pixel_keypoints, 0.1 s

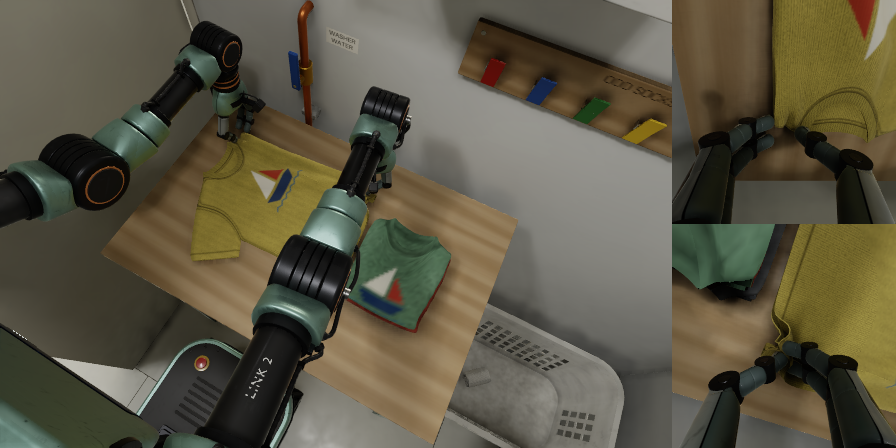R 63 -71 877, -8 50 86, -100 -5 -6, 0, tips 0 -4 141, 12 6 144, -12 8 145. L -230 -218 943, -5 45 89, -44 79 -43, 22, tips 0 20 146, 12 -19 147, -12 -18 147. Base. Camera 1608, 2 -40 -91

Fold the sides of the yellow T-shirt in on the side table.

R536396500533450500521450500t500519488i500484492m500482490 L392303499397371498408348501t500504500i500496500m500497500 B500500500
